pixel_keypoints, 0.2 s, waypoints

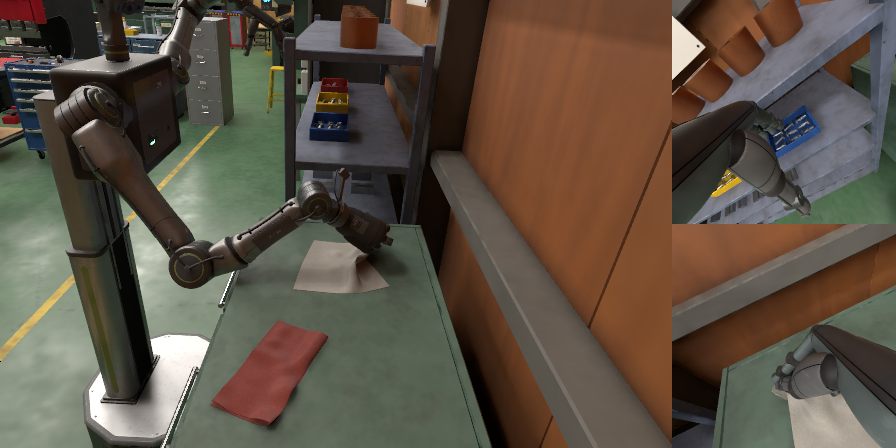R 120 30 1189, 32 25 91, 81 42 -40, 0, tips 16 50 149, 28 55 148, 8 61 150, -12 51 66, -26 49 60. L -257 -621 1595, -5 88 47, -100 -5 0, 114, tips 18 13 147, 25 -124 148, 5 -125 149, -15 -125 145, -33 -123 122. Camera 1707, 5 -88 -47

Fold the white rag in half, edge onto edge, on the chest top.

R536503501543514503551522500t504527488i498492496m498488493r499500500l501500501 L428190500t500500500
